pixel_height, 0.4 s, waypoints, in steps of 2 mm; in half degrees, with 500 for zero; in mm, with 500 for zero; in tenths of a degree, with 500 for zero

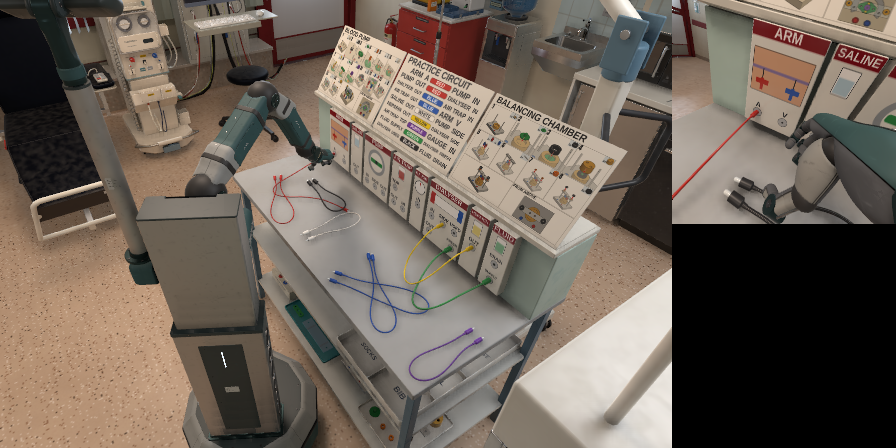R -69 1012 1606, -20 90 38, 84 -3 53, 39, tips 15 9 115, 15 84 116, 7 43 74. Base. Camera 1978, 0 64 77, 100 0 0

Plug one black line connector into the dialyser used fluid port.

R318175450506507508501t500500500i500500501m500500500 B500500500
